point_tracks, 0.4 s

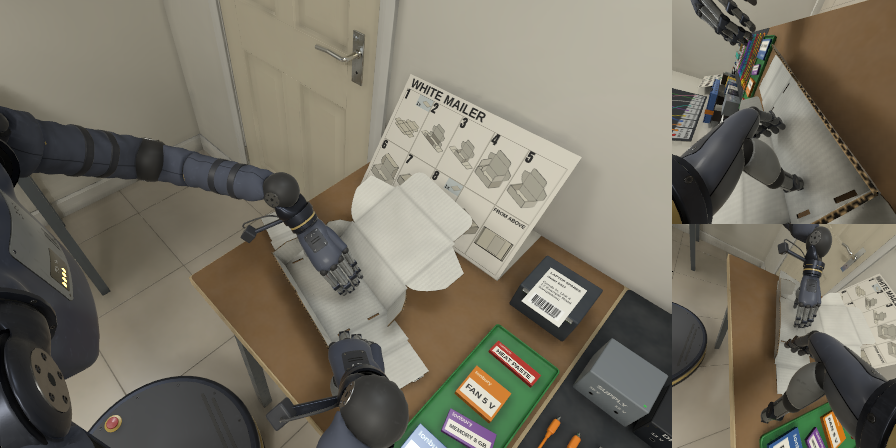R 11 255 661, 0 67 74, -14 -74 66, 96, tips 15 -13 123, 21 106 124, 4 107 125, -12 108 121, -28 105 102. L -5 109 909, 32 51 80, -49 -63 60, 82, tips 14 3 124, 20 -93 125, 4 -94 125, -13 -95 122, -28 -96 107. Base. Camera 1569, 1 -67 -75
0: (343.5, 350.9, 0.572)
1: (348.0, 423.3, 0.623)
2: (337.2, 350.1, 0.700)
3: (0.015, -0.013, 0.123)
4: (0.021, 0.106, 0.124)
5: (0.004, 0.107, 0.125)
6: (-0.012, 0.108, 0.121)
7: (-0.028, 0.105, 0.102)
10: (312.5, 247.9, 0.813)
11: (321.7, 257.4, 0.939)
12: (344.7, 290.3, 0.879)
13: (0.014, 0.003, 0.124)
14: (0.020, -0.093, 0.125)
15: (0.004, -0.094, 0.125)
16: (-0.013, -0.095, 0.122)
17: (-0.028, -0.096, 0.107)
base: (0.000, 0.000, 0.000)

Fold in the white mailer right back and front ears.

0: (346.7, 349.8, 0.574)
1: (350.6, 422.1, 0.625)
2: (339.5, 349.3, 0.702)
5: (0.004, 0.103, 0.125)
6: (-0.012, 0.107, 0.122)
10: (313.1, 252.7, 0.831)
11: (323.0, 264.2, 0.953)
12: (341.9, 292.2, 0.901)
13: (0.020, -0.007, 0.125)
14: (0.025, -0.098, 0.125)
17: (-0.028, -0.096, 0.106)
